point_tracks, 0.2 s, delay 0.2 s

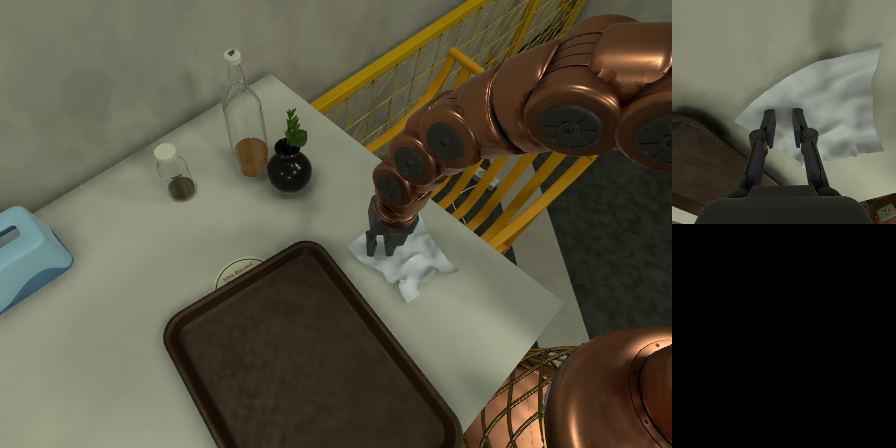R 81 42 796, -9 51 85, 99 0 11, 22. Camera 718, 4 -51 -86
0: (393.0, 210.5, 0.694)
1: (368.2, 246.1, 0.794)
2: (391.0, 245.9, 0.798)

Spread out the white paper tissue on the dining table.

0: (378.8, 213.0, 0.698)
1: (342.9, 248.6, 0.796)
2: (393.8, 247.8, 0.805)
